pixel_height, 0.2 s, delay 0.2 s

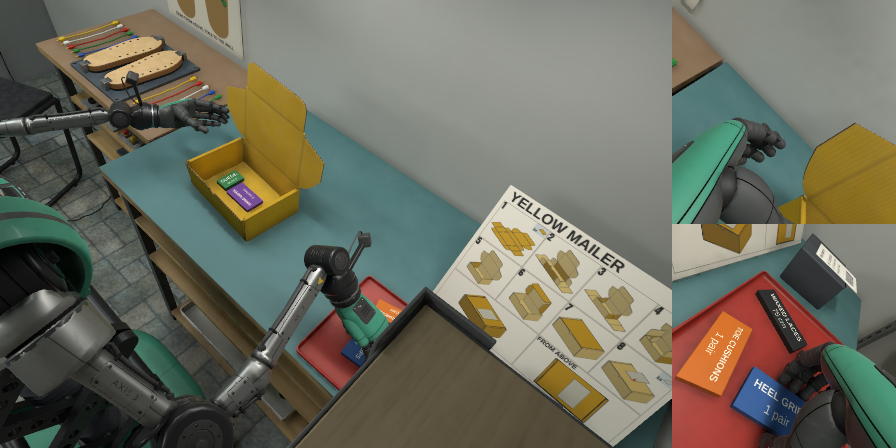R 137 808 380, -1 100 -1, 81 0 -58, 52, tips 15 13 124, 21 81 125, 4 79 125, -13 80 122, -28 81 109. L -244 717 921, 93 10 -34, -32 -15 -93, 88, tips 15 5 124, 21 -99 125, 4 -98 126, -13 -99 122, -28 -99 105. Base. Camera 826, 7 76 64, 100 -10 0

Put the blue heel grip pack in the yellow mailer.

R363339016499500501480t500503500i500494500m500493500r500491500l500491500 L214120109500500500501t500499500i500500500r500500500l500500500 B500500500
